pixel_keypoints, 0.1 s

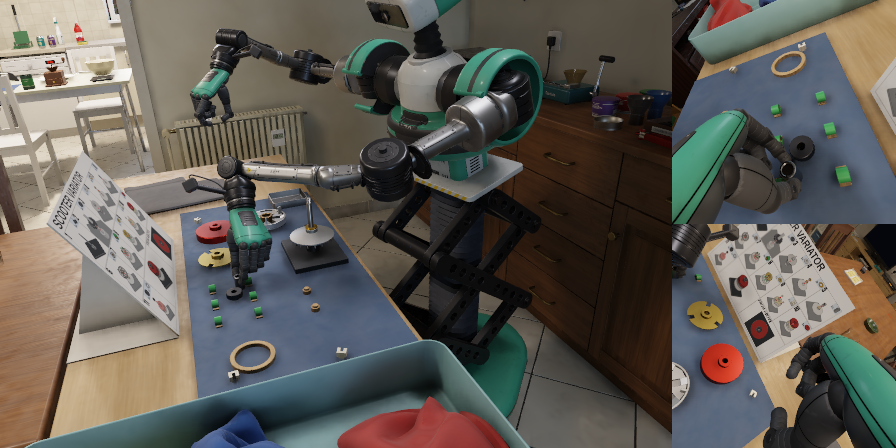R -302 -250 1302, 7 90 43, -60 38 -70, 20, tips 16 22 107, 17 71 107, 6 43 74, -10 40 66, -22 39 59. L -199 106 1053, -15 95 29, -53 -32 78, 7, tips 15 -32 125, 15 -63 126, 7 -44 74, -10 -40 66, -21 -39 59. Base. Camera 572, -6 -90 -43

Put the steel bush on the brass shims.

R373280500388348502374356498t500500500i500500500m500500500r500500499l500500500 L409492500401572498405577503t501494497i501506497m500500498r500500498l500500498 B500500500
